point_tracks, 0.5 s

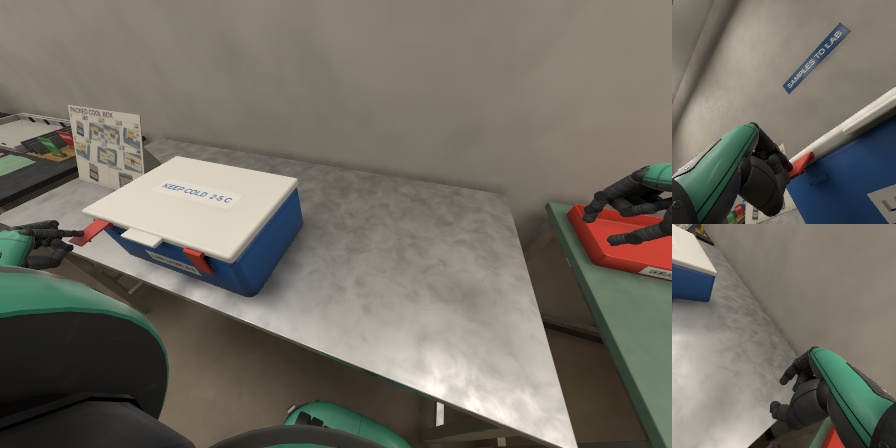R 411 3 341, -10 60 79, -26 -78 56, 14, tips 15 26 125, 15 68 126, 7 43 74, -10 40 66, -22 39 60. L -579 25 499, 9 -25 96, -2 97 26, 0, tips 21 -44 80, 17 -49 125, 6 -44 74, -10 -40 66, -22 -38 60. Base. Head 20 40. Camera 1343, -3 -71 -70
0: (720.4, 160.3, 0.246)
1: (616.0, 234.5, 0.331)
2: (594.7, 216.6, 0.350)
3: (0.015, 0.026, 0.125)
4: (0.015, 0.068, 0.126)
5: (0.007, 0.043, 0.074)
6: (-0.010, 0.040, 0.066)
7: (-0.022, 0.039, 0.060)
10: (-9.7, 255.3, 0.384)
11: (76.3, 238.4, 0.502)
12: (73.8, 229.8, 0.497)
13: (0.021, -0.044, 0.080)
14: (0.017, -0.049, 0.125)
15: (0.006, -0.044, 0.074)
16: (-0.010, -0.040, 0.066)
17: (-0.022, -0.038, 0.060)
base: (0.000, 0.000, 0.000)
head: (0.351, 0.697)

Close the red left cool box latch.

0: (720.2, 160.3, 0.246)
1: (615.9, 234.4, 0.331)
2: (594.6, 216.6, 0.350)
4: (0.015, 0.067, 0.126)
6: (-0.010, 0.040, 0.065)
7: (-0.021, 0.039, 0.060)
10: (17.7, 271.6, 0.415)
11: (91.0, 245.6, 0.529)
12: (87.5, 238.0, 0.521)
14: (0.017, -0.048, 0.125)
15: (0.006, -0.044, 0.075)
base: (0.000, 0.000, -0.001)
